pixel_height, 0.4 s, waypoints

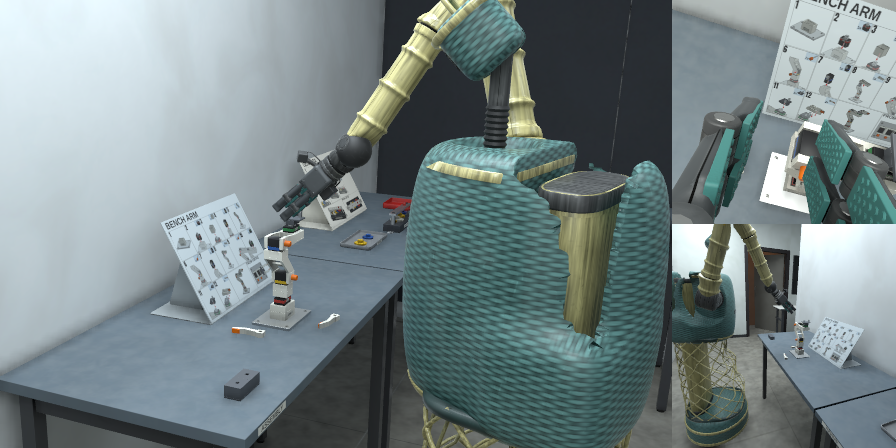R -106 425 1804, -68 69 25, 35 1 94, 43. Base. Camera 764, 1 25 97, 100 -3 0

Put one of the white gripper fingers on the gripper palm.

R249258228499495497500 B500500500
